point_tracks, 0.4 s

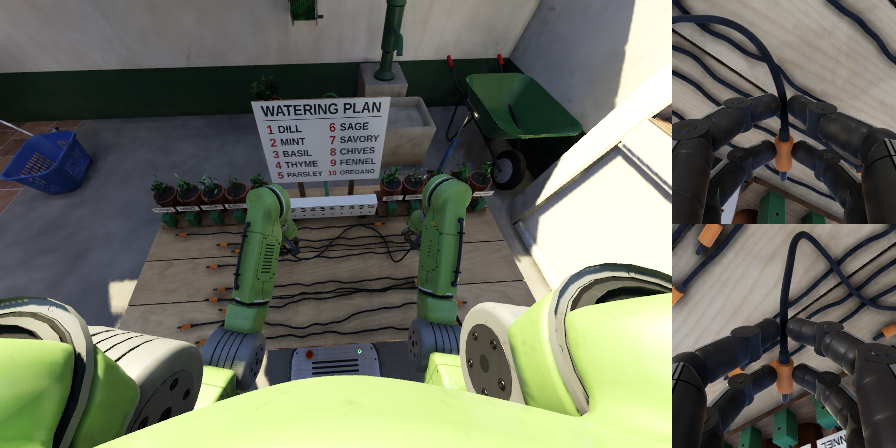R 255 46 706, 8 42 90, -83 -48 30, 3, tips 19 -9 146, 18 10 146, -18 13 147, -18 -13 147. L -162 74 716, -5 46 88, -77 54 -33, 3, tips 19 9 146, 18 -10 146, -18 -12 147, -18 13 147. Base. Camera 760, 0 -53 -85
0: (427.1, 221.4, 0.598)
1: (419.4, 239.5, 0.703)
2: (412.7, 235.9, 0.710)
3: (0.019, -0.009, 0.146)
4: (0.018, 0.010, 0.146)
5: (-0.018, 0.013, 0.147)
6: (-0.018, -0.013, 0.147)
10: (277.9, 229.5, 0.610)
11: (281.3, 248.1, 0.712)
12: (287.5, 243.9, 0.720)
13: (0.019, 0.009, 0.146)
14: (0.018, -0.010, 0.146)
15: (-0.018, -0.012, 0.147)
16: (-0.018, 0.013, 0.147)
base: (0.000, 0.000, 0.000)

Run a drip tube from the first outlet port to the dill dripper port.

0: (406.3, 229.7, 0.607)
1: (400.1, 245.1, 0.714)
2: (393.7, 243.2, 0.718)
3: (0.019, -0.008, 0.146)
4: (0.018, 0.008, 0.146)
5: (-0.018, 0.009, 0.146)
6: (-0.018, -0.008, 0.146)
10: (279.2, 234.6, 0.616)
11: (283.1, 251.2, 0.720)
12: (289.5, 248.6, 0.725)
13: (0.018, 0.009, 0.146)
15: (-0.018, -0.009, 0.146)
16: (-0.018, 0.009, 0.146)
